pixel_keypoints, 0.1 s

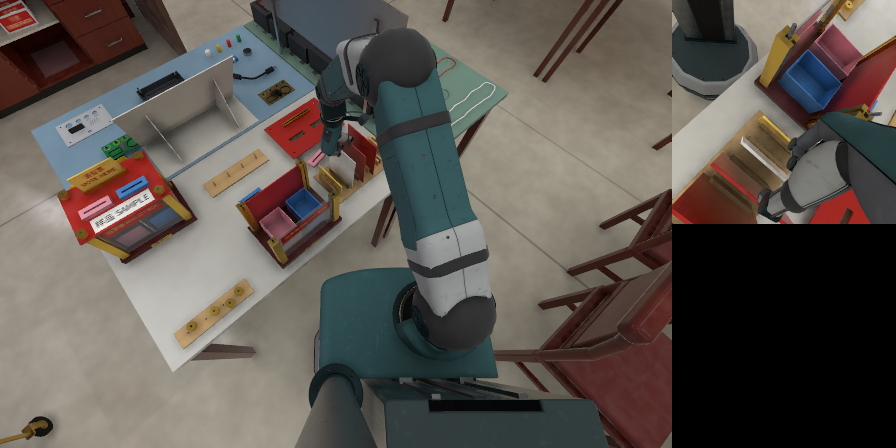R 25 -238 916, 45 -4 89, -60 73 33, 0, tips 18 24 124, 20 39 66, 5 40 64. Base. Head 0 66. Camera 1717, 0 -41 -91

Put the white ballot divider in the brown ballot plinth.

R489379514508388514506392511t500501500i500500501m500499500 B500500500
